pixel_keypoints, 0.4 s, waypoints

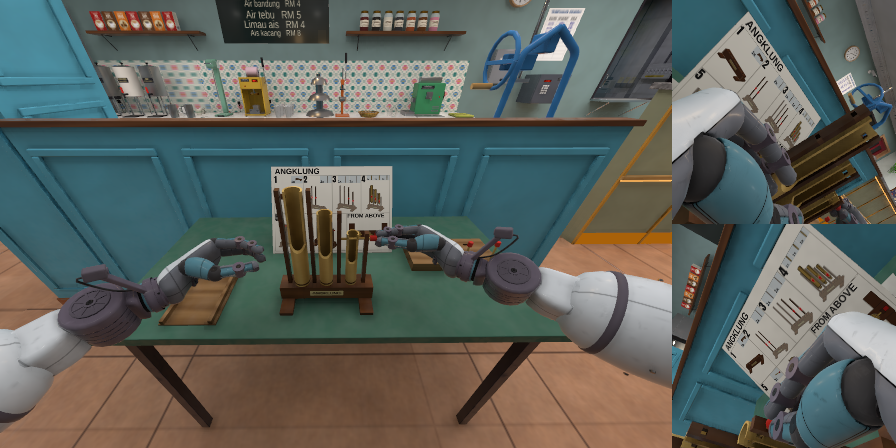R 115 38 534, -100 -2 1, 2 -39 92, 0, tips 21 51 153, 33 64 155, 9 64 154. L -175 74 472, 100 0 1, 1 55 -84, 20, tips 21 -38 153, 30 -78 154, 5 -78 155. Base. Head 0 33. Camera 522, 0 -84 -55

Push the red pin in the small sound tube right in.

R596524500546525501545519500t501506498i499497498m500498499 L359551500413563494419541505t500500500i500500500
